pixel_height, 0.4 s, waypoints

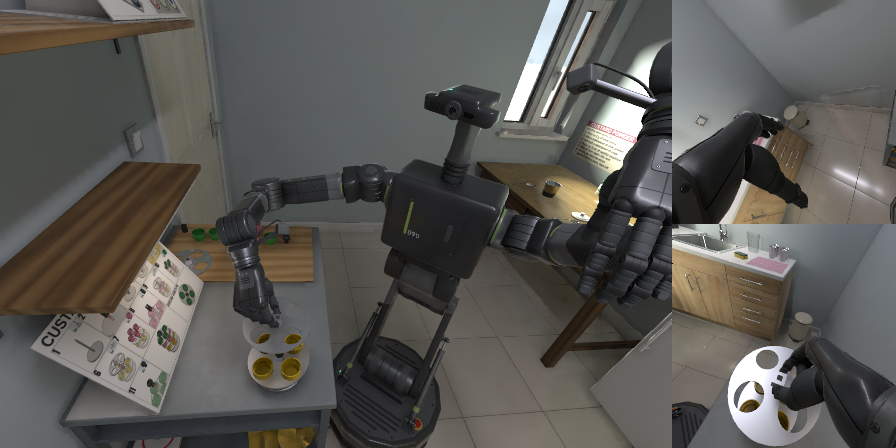R -87 579 458, 41 91 2, 4 0 -100, 7, tips 16 32 124, 16 62 125, 6 45 62, -10 42 56, -22 41 51. L 316 204 272, 0 100 0, 56 0 83, 96, tips 15 12 123, 21 -106 124, 4 -106 125, -13 -107 122, -28 -104 102. Base. Camera 783, 5 56 83, 100 -9 0

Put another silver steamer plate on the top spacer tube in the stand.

R275318196500500500493t503511497i502489497m500499501r500500500l500500500 L591256579500500500500 B500500500
